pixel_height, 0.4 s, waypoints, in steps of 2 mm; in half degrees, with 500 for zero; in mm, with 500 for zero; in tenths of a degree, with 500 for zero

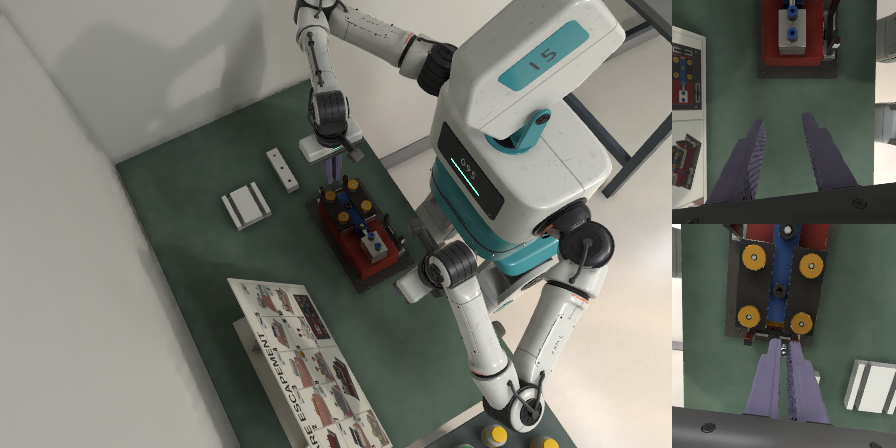R -24 1129 654, -1 100 0, -88 -1 -48, 8. L 136 1085 376, -17 96 22, 80 0 61, 40. Base. Camera 2118, -1 91 42, 100 1 0

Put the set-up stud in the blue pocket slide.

R344191487500503499499 L407280517 B500500500
